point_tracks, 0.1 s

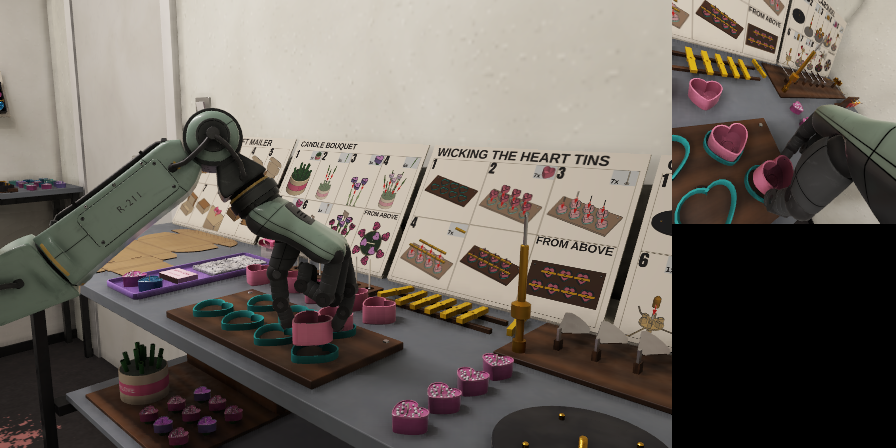R -29 123 764, 0 98 19, 99 3 -13, 31, tips 19 21 149, 20 88 150, 8 54 76, -13 52 68. Base. Camera 329, 0 -98 -19
0: (312.8, 226.7, 0.742)
1: (294.5, 314.9, 0.768)
2: (332.3, 316.7, 0.761)
3: (0.019, 0.021, 0.149)
4: (0.020, 0.088, 0.150)
5: (0.008, 0.054, 0.076)
6: (-0.013, 0.052, 0.068)
base: (0.000, 0.000, 0.000)

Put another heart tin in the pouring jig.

0: (314.0, 228.7, 0.743)
1: (301.3, 317.0, 0.767)
2: (327.8, 318.3, 0.763)
3: (0.020, 0.033, 0.147)
4: (0.021, 0.077, 0.148)
5: (0.008, 0.053, 0.076)
